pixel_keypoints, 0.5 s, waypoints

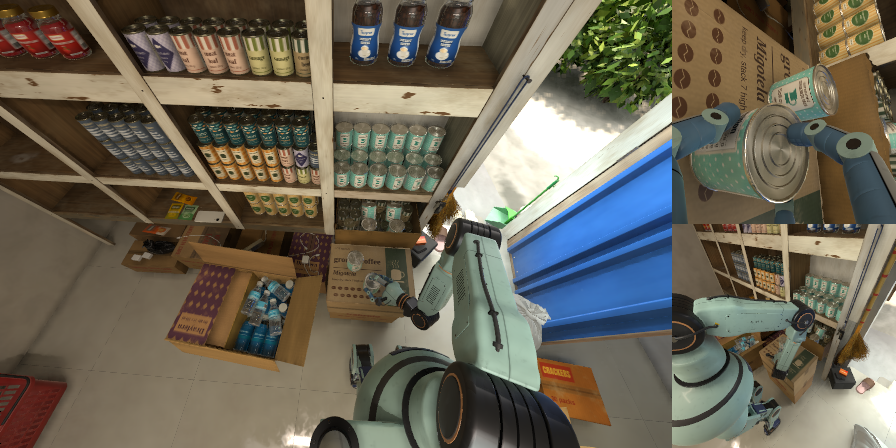R 157 241 962, -60 -31 73, 48 -88 2, 56, tips 0 -48 146, 10 5 145, -42 25 146. Base. Camera 1079, 0 -53 -85

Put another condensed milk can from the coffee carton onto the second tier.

R557604490532590491538572491t500522495i473486480m532481490 B500500500
